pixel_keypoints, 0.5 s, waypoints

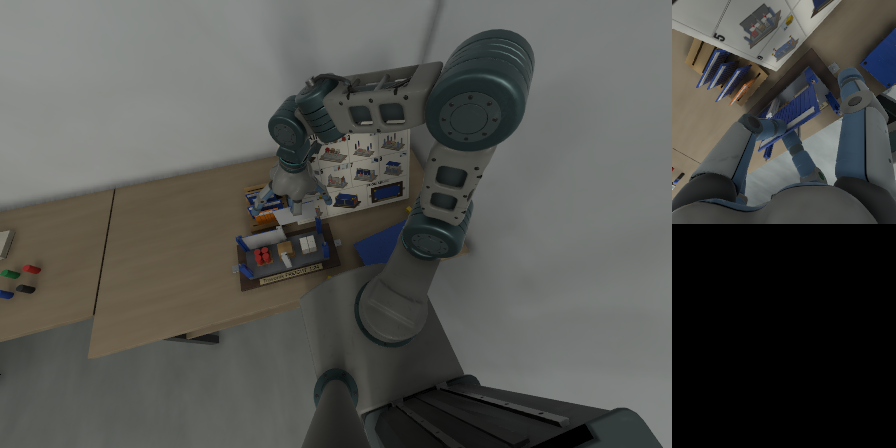R -114 -49 669, -15 50 85, 27 85 -45, 0, tips 0 -8 156, 98 0 156, 0 8 157, -97 0 156. Base. Head -17 62. Camera 786, 0 -47 -88

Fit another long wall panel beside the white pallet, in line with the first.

R457430518456470514457479514t500521486i500500500m500465472r499500500 B500500500
